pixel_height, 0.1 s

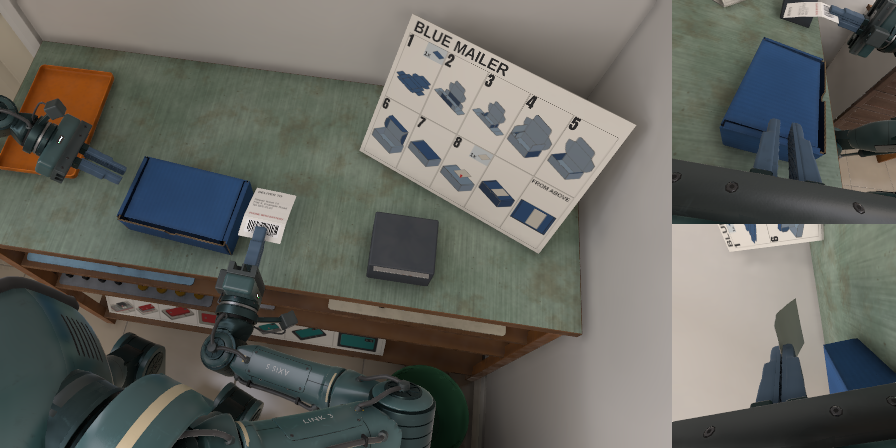R -123 855 353, 20 0 98, 0 100 0, 0. L -399 872 483, 81 54 -23, -21 -9 -97, 11. Base. Camera 984, 1 92 40, 100 -1 0

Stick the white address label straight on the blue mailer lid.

R244229127500501500501 L122170111504501507500 B500500500
